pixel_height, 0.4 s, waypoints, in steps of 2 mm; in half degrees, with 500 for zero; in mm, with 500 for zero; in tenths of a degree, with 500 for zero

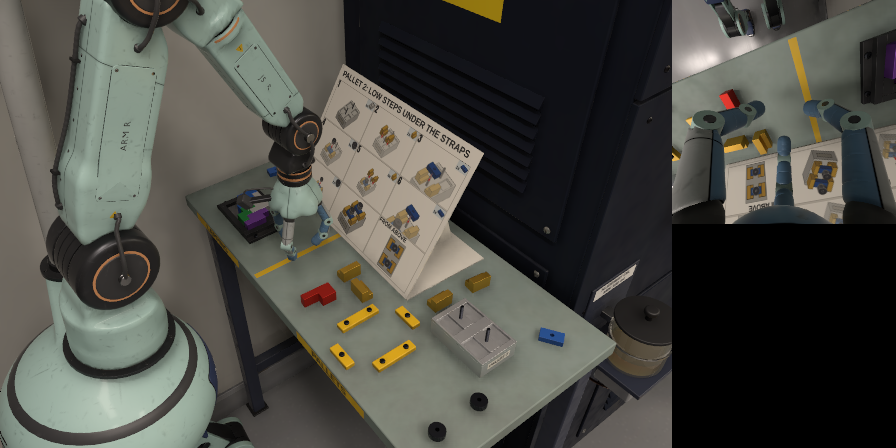R -104 742 827, -5 100 1, 25 0 97, 51, tips 0 -33 146, 29 17 147, -29 17 147. Base. Camera 1679, -3 65 76, 100 4 0

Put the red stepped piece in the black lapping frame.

R319270461498509494499t500500500i500500500m500500500
